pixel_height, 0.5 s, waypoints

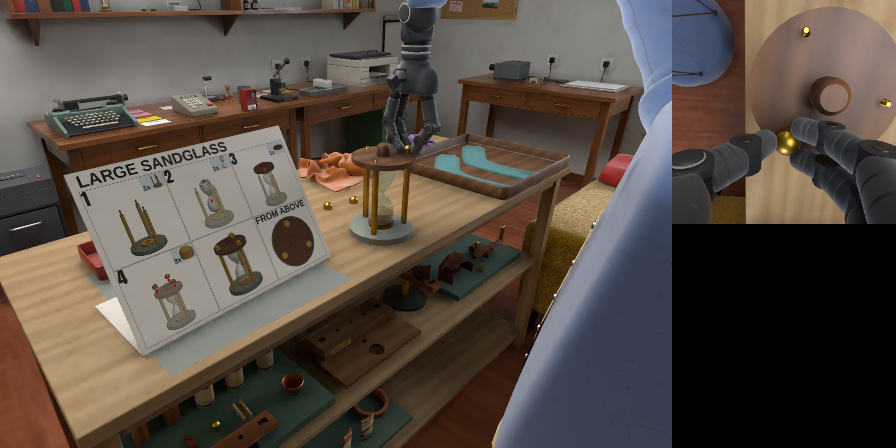R 163 277 972, 0 100 0, -68 0 73, 11, tips 0 -18 177, 15 16 178, -15 16 178. Base. Camera 493, 0 44 90, 100 1 0

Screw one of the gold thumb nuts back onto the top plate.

R409144214500500500513t500493500i500508500m500507500 B500500500
